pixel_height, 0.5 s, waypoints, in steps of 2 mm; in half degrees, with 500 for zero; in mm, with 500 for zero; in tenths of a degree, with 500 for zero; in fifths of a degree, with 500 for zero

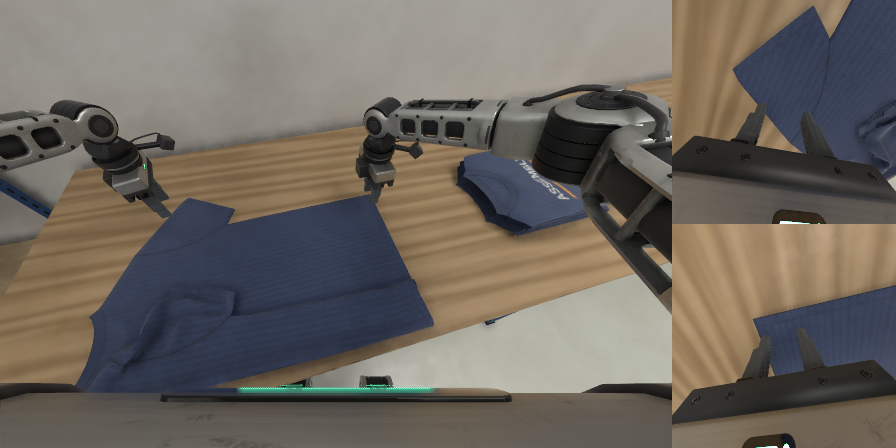R 93 451 424, 1 100 0, 26 0 -97, 36. L -415 421 360, 0 100 1, 47 1 -88, 49. Base. Head 0 54. Camera 1314, 0 81 58, 100 0 0

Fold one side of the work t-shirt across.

R368192425500501500500 L172193436499510500487 B500500500
